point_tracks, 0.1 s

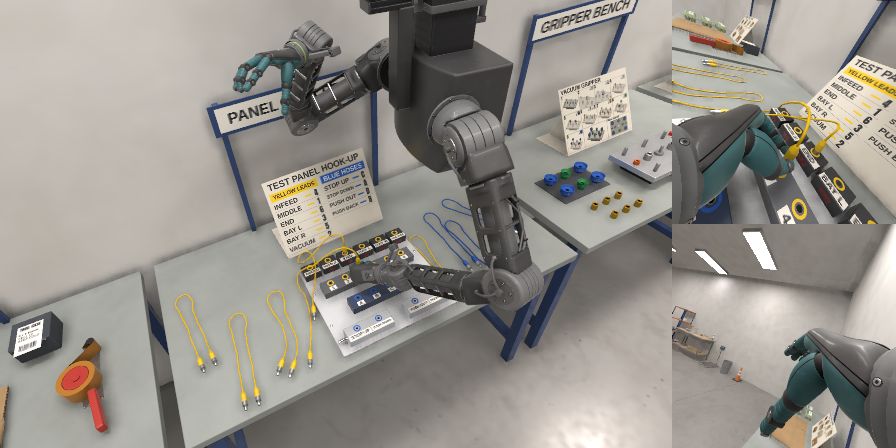R -151 -272 863, -24 97 -6, -59 -19 -78, 96, tips 15 -12 123, 21 106 124, 4 106 125, -13 107 122. L 76 139 1357, -7 -10 99, 98 -22 5, 3, tips 15 -33 124, 17 -57 126, 7 -45 63, -10 -43 55. Base. Camera 1109, -9 -73 -68
0: (279.0, 45.6, 0.870)
1: (283.7, 108.9, 0.909)
2: (244.7, 85.2, 0.818)
3: (0.015, -0.012, 0.123)
4: (0.021, 0.106, 0.124)
5: (0.004, 0.106, 0.125)
6: (-0.013, 0.107, 0.122)
10: (362.0, 271.5, 1.238)
11: (360.5, 263.0, 1.357)
12: (354.0, 264.5, 1.356)
13: (0.015, -0.033, 0.124)
14: (0.017, -0.057, 0.126)
15: (0.007, -0.045, 0.063)
16: (-0.010, -0.043, 0.055)
base: (0.000, 0.000, 0.000)

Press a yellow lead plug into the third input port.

0: (279.0, 45.5, 0.870)
1: (283.8, 108.8, 0.909)
2: (244.7, 85.2, 0.818)
10: (358.1, 274.0, 1.239)
11: (360.2, 263.5, 1.357)
12: (354.4, 264.3, 1.358)
13: (0.017, -0.049, 0.119)
14: (0.019, -0.041, 0.119)
